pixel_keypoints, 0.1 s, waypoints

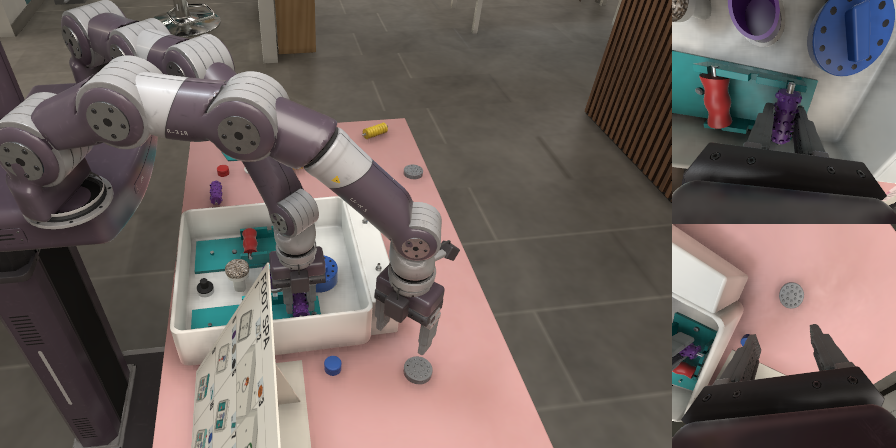R 112 178 897, 0 75 66, 79 40 -46, 70. L -69 150 1034, 0 76 65, 99 -10 12, 31. Base. Camera 1637, 0 -75 -66

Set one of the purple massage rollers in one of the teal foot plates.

R572586500544640500590679500 L460551502475616501452619503 B499500500
